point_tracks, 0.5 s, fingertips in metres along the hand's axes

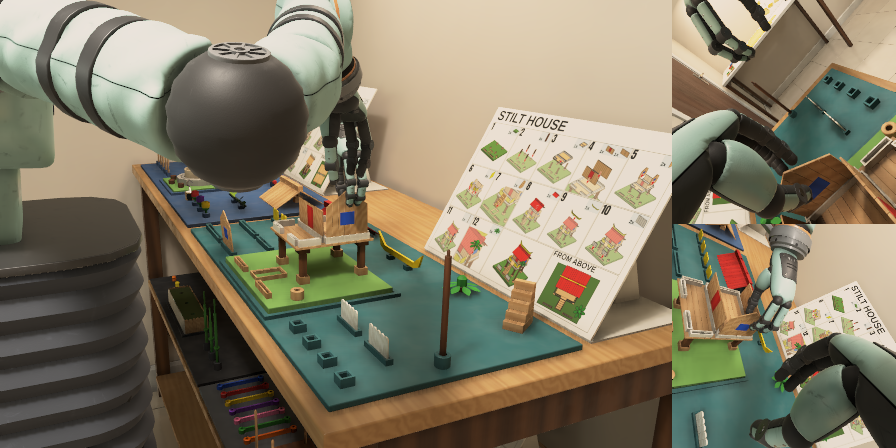R 11 -67 797, 0 96 29, 48 -25 84, 40, tips 13 13 104, 18 66 105, 3 65 106. L 18 -41 970, 4 98 18, -38 -15 91, 21, tips 13 -22 105, 17 -56 106, 4 -55 106. Base. Camera 388, 0 -96 -28
0: (344.3, 71.8, 0.763)
1: (332.3, 174.4, 0.772)
2: (354.6, 165.6, 0.823)
3 thumb: (0.013, 0.013, 0.104)
4 index: (0.018, 0.066, 0.105)
5 middle: (0.003, 0.065, 0.106)
10: (343.8, 116.8, 0.948)
11: (341.6, 194.9, 0.988)
12: (352.2, 197.8, 0.951)
13 thumb: (0.013, -0.022, 0.105)
14 index: (0.017, -0.056, 0.106)
15 middle: (0.004, -0.055, 0.106)
base: (0.000, 0.000, 0.000)

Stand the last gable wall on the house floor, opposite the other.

0: (344.3, 71.9, 0.762)
1: (332.2, 174.4, 0.772)
2: (354.7, 165.6, 0.823)
3 thumb: (0.013, 0.012, 0.104)
4 index: (0.018, 0.065, 0.105)
10: (343.9, 112.8, 0.946)
11: (341.4, 191.2, 0.987)
12: (352.6, 194.2, 0.948)
13 thumb: (0.013, -0.021, 0.104)
14 index: (0.017, -0.057, 0.105)
15 middle: (0.004, -0.057, 0.106)
